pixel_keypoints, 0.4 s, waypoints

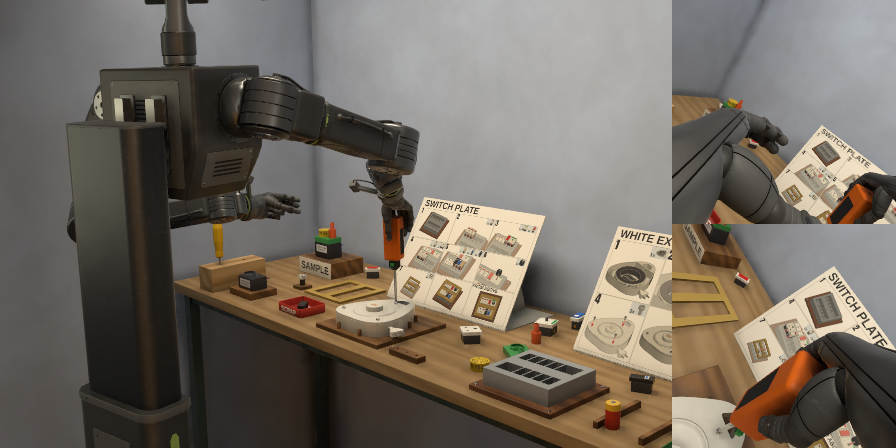R 139 26 2102, 1 98 19, 38 -18 91, 36, tips 13 18 104, 17 67 107, 2 66 105, -11 65 102, -23 66 92. L -97 -42 2051, 97 20 13, 8 26 -96, 70, tips 12 2 104, 20 -81 105, 5 -81 105, -8 -34 55, -18 -33 50. Base. Camera 669, -3 -98 -20

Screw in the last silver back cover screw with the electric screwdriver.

R555447500552522504557516497t500531489i501494499m502479492r501496500l500500500 L411458500460481499459466502t500500500m500500500r500500499l500500500 B500500500
